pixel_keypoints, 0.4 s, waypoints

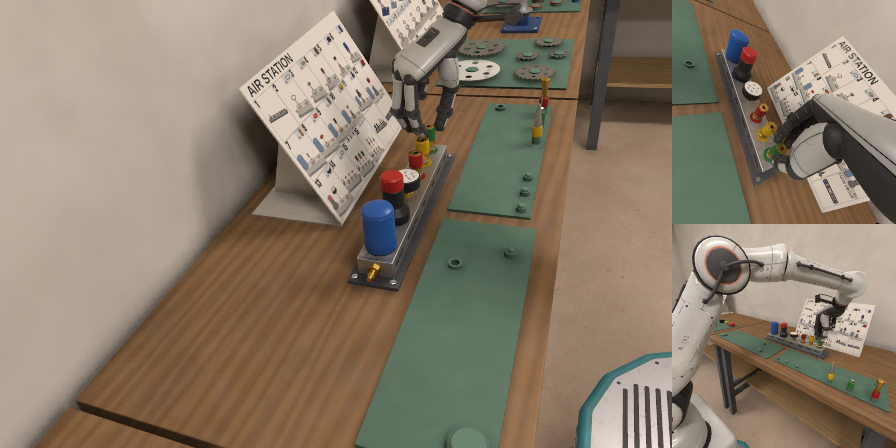R 182 -195 1097, 13 80 58, -93 30 -21, 20, tips 22 44 177, 34 85 179, 9 86 178, -14 57 94, -30 55 85. Base. Camera 598, -13 -80 -58

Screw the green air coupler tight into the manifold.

R589264500596350497586354503t502522493i498489496m499491496r500500495l501502494 B500500500
